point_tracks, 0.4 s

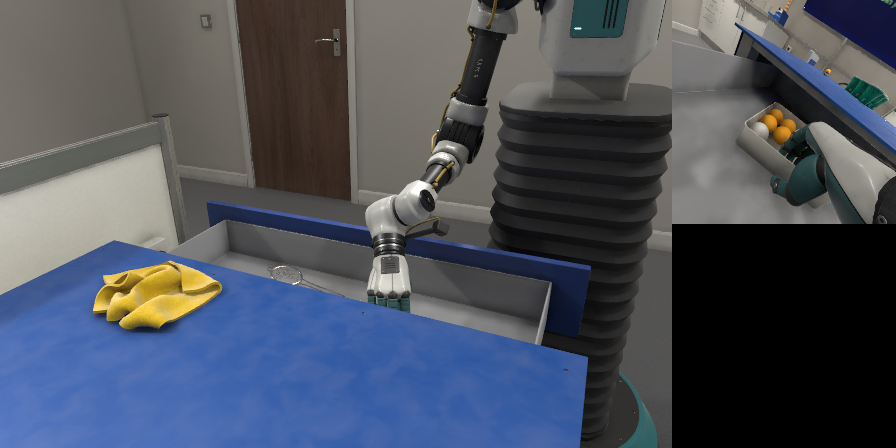R 122 195 906, 11 98 16, -15 17 -97, 25, tips 15 27 124, 21 67 125, 4 67 125, -12 67 122, -27 69 109. Camera 578, -4 -92 -40
0: (396.0, 266.0, 0.887)
1: (401.9, 324.8, 0.928)
2: (401.5, 334.2, 0.884)
3: (0.015, 0.027, 0.124)
4: (0.021, 0.067, 0.125)
5: (0.004, 0.067, 0.125)
6: (-0.012, 0.067, 0.122)
7: (-0.027, 0.069, 0.109)

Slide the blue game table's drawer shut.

0: (396.4, 244.0, 0.876)
1: (402.3, 304.2, 0.918)
2: (401.7, 312.9, 0.874)
5: (0.003, 0.066, 0.125)
